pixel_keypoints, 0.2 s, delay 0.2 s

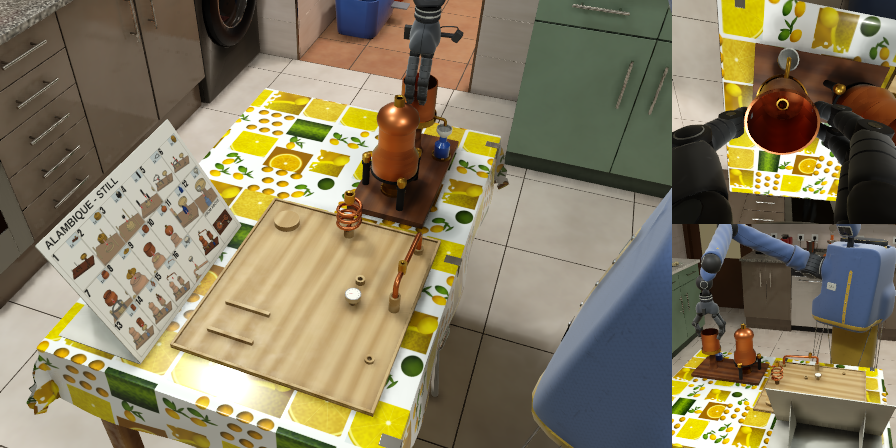R 207 -339 1612, -1 74 67, -27 65 -71, 79, tips 0 -54 177, 15 46 178, -15 48 178. Base. Camera 1046, 0 -74 -67

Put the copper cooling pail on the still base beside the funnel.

R587229502586280503579312500t500498500i500502500m500502500 B500500500
